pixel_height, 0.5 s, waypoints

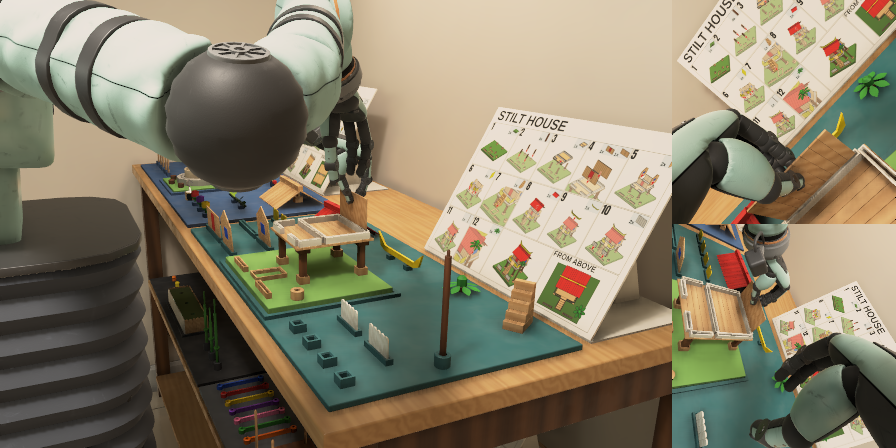R 12 160 784, 0 100 1, 48 -1 88, 40, tips 13 13 104, 18 66 105, 3 65 106. L 29 248 1007, 5 100 4, -92 6 -39, 0, tips 13 -34 104, 18 -45 105, 4 -45 105. Base. Camera 388, 0 28 96, 100 0 0

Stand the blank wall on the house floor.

R343170228500500500499t500500500i500500500m500500500 L352199133t501493497i499505498m500503499 B500500500
